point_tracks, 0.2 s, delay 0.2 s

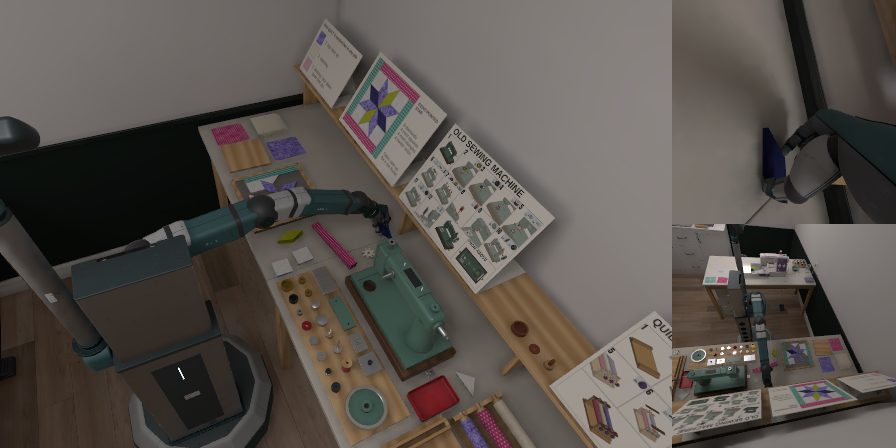R 181 16 1641, 28 78 56, 55 -61 57, 23, tips 14 20 124, 15 72 125, 7 44 69. Base. Camera 1247, 7 -66 -75
0: (375.5, 201.8, 1.573)
1: (379.8, 230.7, 1.628)
2: (385.2, 223.8, 1.653)
3: (0.014, 0.020, 0.124)
4: (0.015, 0.072, 0.125)
5: (0.007, 0.044, 0.069)
base: (0.000, 0.000, 0.000)

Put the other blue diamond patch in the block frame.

0: (376.0, 202.5, 1.567)
1: (378.2, 230.2, 1.630)
2: (382.4, 226.0, 1.645)
3: (0.015, 0.025, 0.123)
4: (0.016, 0.068, 0.125)
